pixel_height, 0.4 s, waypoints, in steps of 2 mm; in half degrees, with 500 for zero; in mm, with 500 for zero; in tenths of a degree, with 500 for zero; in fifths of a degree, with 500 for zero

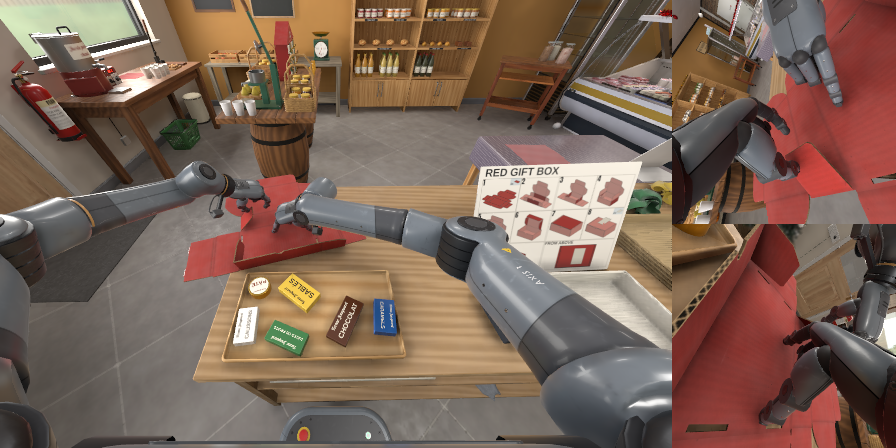R -148 546 515, -1 94 35, -100 -2 3, 72, tips 17 -13 121, 29 108 123, 6 44 75, -13 40 67. L -274 505 578, -14 93 34, -87 4 -49, 27, tips 17 -16 123, 26 -76 125, 6 -44 75, -13 -41 67. Base. Head 0 46. Camera 1382, 0 72 70, 100 0 0

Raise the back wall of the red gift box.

R292229412499500500485t502505501i500501499m500500500r500500500 L243205444507506496499t500500500i500500499m500500501r500500500 B500500500
